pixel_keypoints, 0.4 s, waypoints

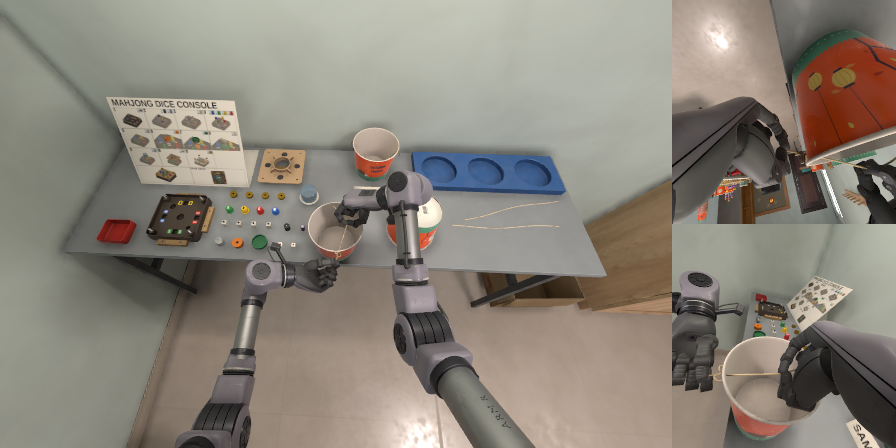R 27 0 736, -32 64 70, -87 -49 5, 0, tips 14 42 108, 21 48 109, 5 45 62, -12 43 56, -28 40 51. L 12 110 720, 93 -37 -6, -28 -58 -77, 0, tips 14 -42 108, 21 -48 109, 5 -45 63, -12 -43 56, -28 -40 51. Base. Head 0 62. Camera 1596, 0 -47 -88

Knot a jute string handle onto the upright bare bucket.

R531441494514487500509481499t502506497i499493496m500500500r500500500l500499501 L464575502501550502503555502t503492496i500507495m500500500r500500500l500500500 B500500500
